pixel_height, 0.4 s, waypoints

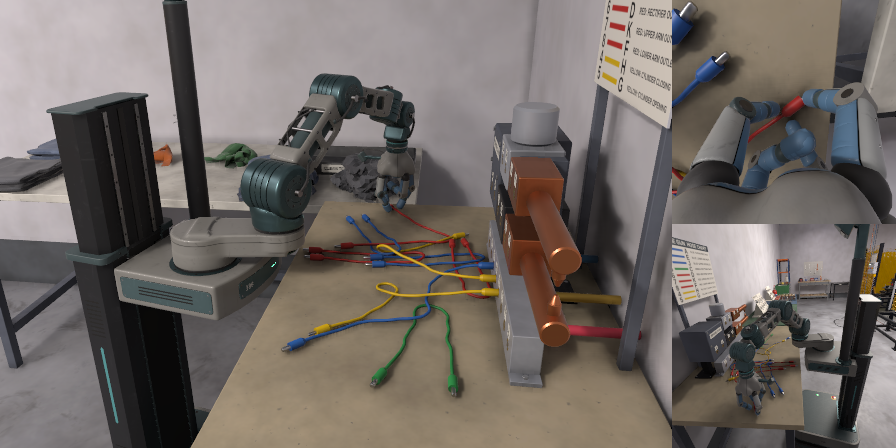R 155 576 1546, -1 100 3, 87 -1 49, 19, tips 0 -21 160, 45 0 156, 0 17 158, 23 0 98. Base. Camera 601, -1 38 93, 100 2 0

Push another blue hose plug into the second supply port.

R392191065500502500499t500502499i499500502m500500500r500500501 B500500500
